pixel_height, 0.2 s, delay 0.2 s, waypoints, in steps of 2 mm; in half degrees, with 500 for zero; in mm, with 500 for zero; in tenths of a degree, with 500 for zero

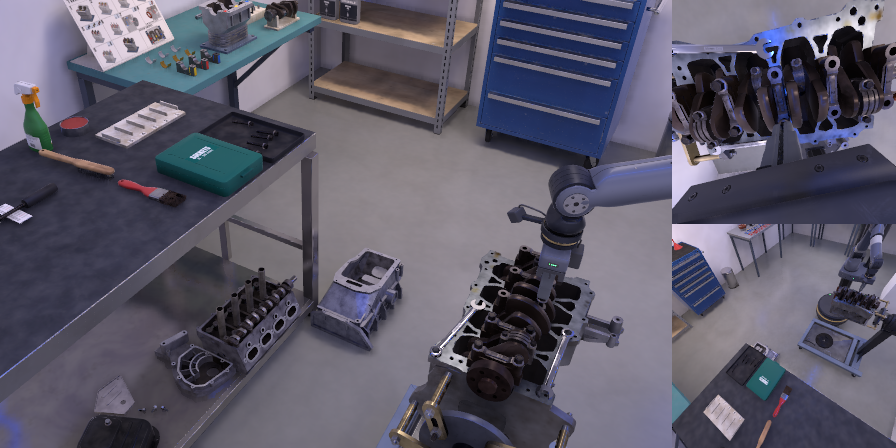R 403 826 916, 0 100 1, 37 -1 93, 3. Base. Camera 1864, 1 60 80, 100 -2 0

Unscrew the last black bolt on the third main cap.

R544288521500499499503 B500500500
